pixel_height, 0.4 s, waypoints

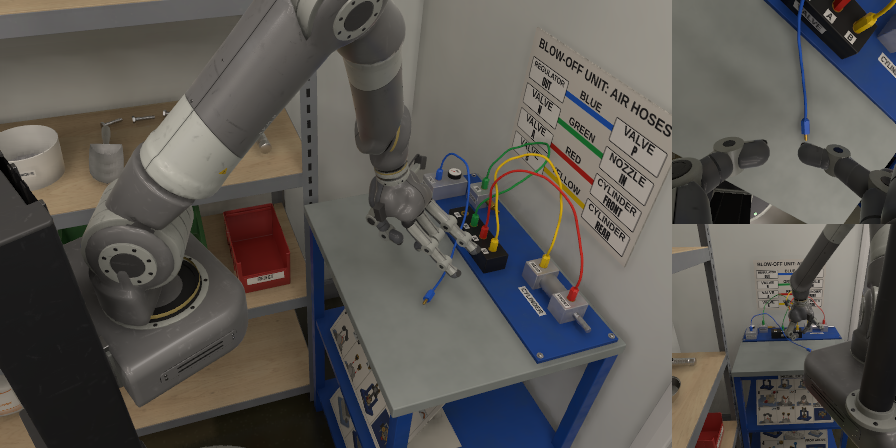R 151 758 846, 25 97 4, 77 -18 -61, 27, tips 0 -26 158, 30 125 157, 0 24 160, -30 116 165. Base. Camera 870, 1 64 77, 100 -1 0

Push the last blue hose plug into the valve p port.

R426276061492494523501t500500501i500500500m500500500r500506495 B500500500
